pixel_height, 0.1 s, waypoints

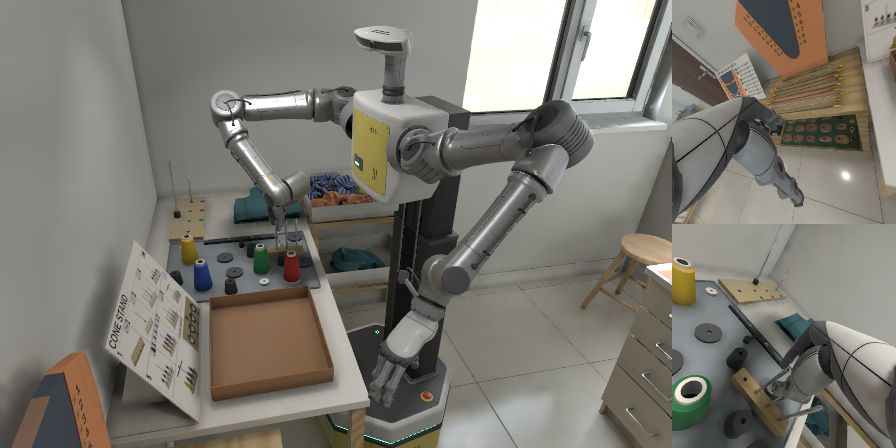R -195 815 1448, -5 100 8, -53 -9 84, 12, tips 15 31 134, 17 71 136, 7 47 80, -11 43 71. L 133 735 686, 0 100 0, 67 0 74, 104, tips 9 10 133, 25 -112 135, 6 -113 135, -11 -113 131. Base. Camera 948, 1 49 87, 100 -2 0

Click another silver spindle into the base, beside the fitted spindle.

R275224133500500500501t501500500i500499500m500500500r500500499 L394377213499501500500 B500500500
